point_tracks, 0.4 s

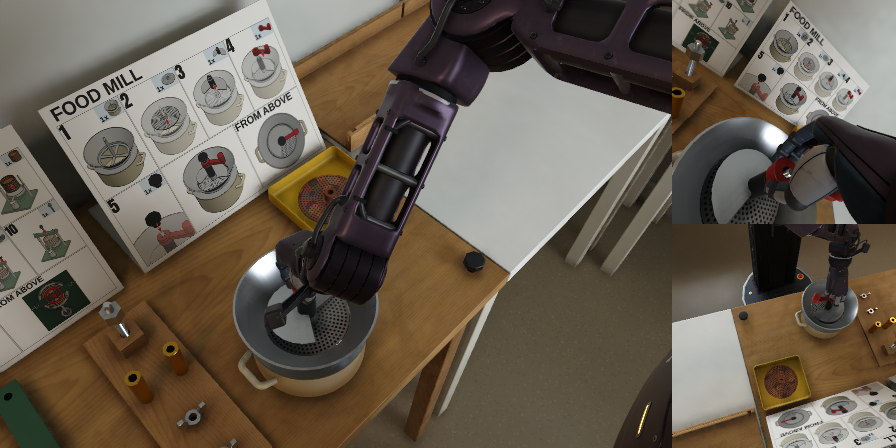R -46 81 724, 1 60 80, -49 -70 52, 19, tips 13 22 104, 20 51 105, 5 57 104, -8 36 47, -18 35 43. Base. Camera 804, 0 -61 -79
0: (292.4, 231.2, 0.628)
1: (305.8, 297.2, 0.714)
2: (292.2, 274.4, 0.734)
3: (0.013, 0.022, 0.104)
4: (0.020, 0.051, 0.105)
5: (0.005, 0.057, 0.104)
6: (-0.008, 0.036, 0.047)
7: (-0.018, 0.035, 0.043)
base: (0.000, 0.000, 0.000)

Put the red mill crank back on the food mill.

0: (293.3, 231.6, 0.629)
1: (304.0, 293.2, 0.719)
2: (295.6, 279.2, 0.732)
3: (0.014, 0.042, 0.097)
4: (0.019, 0.044, 0.103)
5: (0.005, 0.044, 0.099)
